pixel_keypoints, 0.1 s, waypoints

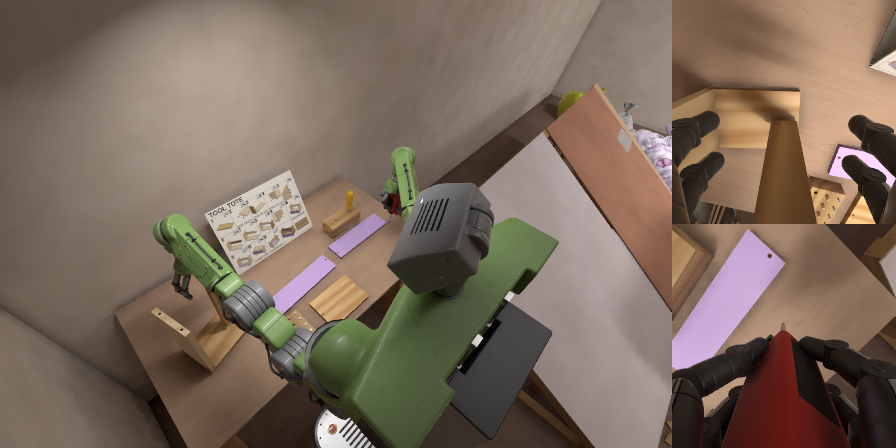R 243 -79 1349, -1 65 76, 100 7 -4, 21, tips 19 -18 145, 18 19 146, -18 16 145, -18 -16 145. L -454 188 1049, -3 67 74, 50 -63 60, 100, tips 18 58 147, 18 -58 147, -18 -58 147, -18 57 146. Base. Camera 1158, 3 -68 -74

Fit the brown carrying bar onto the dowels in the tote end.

R560440499553470499559471499t498535480i507451466m507452461r507548462 L355553498379568495353604500t500500500i500500500m500500500r500500500 B500500500
